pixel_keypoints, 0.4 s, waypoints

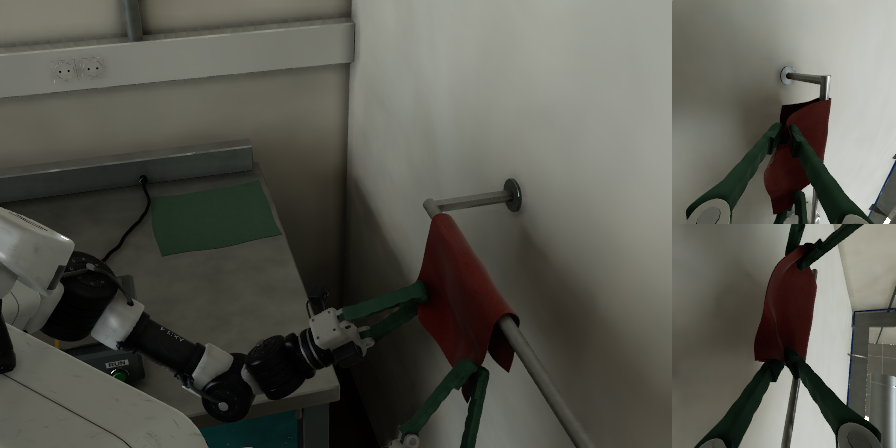R 172 187 968, 45 -89 10, -86 -46 -21, 2. L 124 104 1108, 86 -46 -21, -43 -45 -78, 6. Camera 1878, 2 -80 -59

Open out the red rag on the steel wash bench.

R593847500640723499629714500 L513658500582601502586610498
